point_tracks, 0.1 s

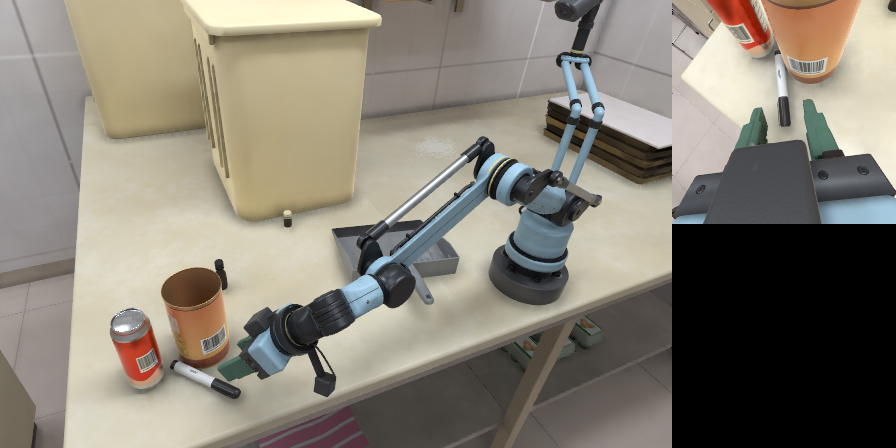R -153 211 689, -69 45 57, 36 -46 81, 44. Camera 664, 4 -81 -58
0: (285.4, 333.9, 0.621)
1: (226.0, 372.6, 0.663)
2: (248.2, 343.6, 0.715)

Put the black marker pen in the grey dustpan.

0: (281.5, 339.5, 0.622)
1: (222.0, 377.8, 0.664)
2: (244.6, 348.5, 0.716)
